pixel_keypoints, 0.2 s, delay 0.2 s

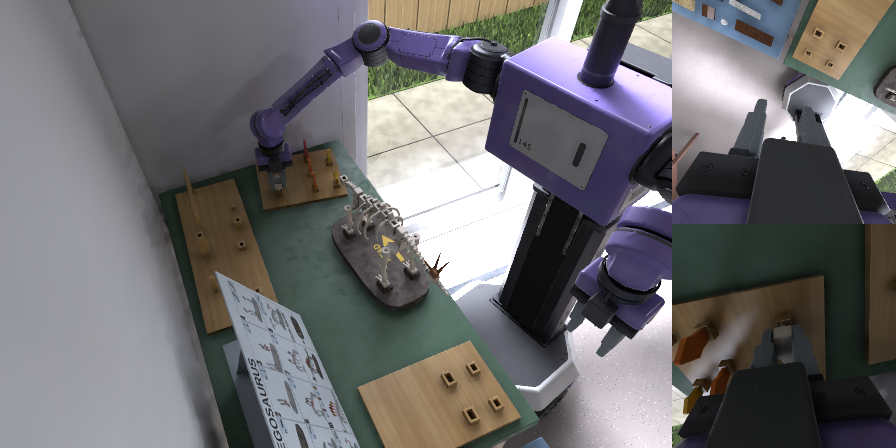R -168 -119 1456, 4 67 74, -97 19 -12, 22. L 377 162 742, 4 68 74, -59 -58 56, 40. Base. Camera 1822, -4 -67 -74

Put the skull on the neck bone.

R444372458456421461445425461 L783591500 B500500500
